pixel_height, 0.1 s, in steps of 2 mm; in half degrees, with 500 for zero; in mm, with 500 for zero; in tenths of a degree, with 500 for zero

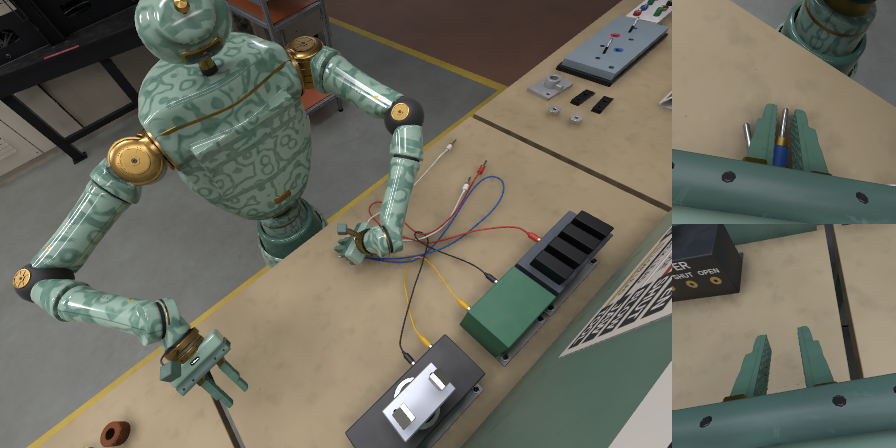R -316 644 48, 55 64 -53, -70 0 -72, 28. L -119 779 440, -65 68 35, 47 0 88, 15. Base. Camera 1596, -14 82 55, 99 17 0

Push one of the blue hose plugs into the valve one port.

R234391476 L340245408500500500485 B500500500
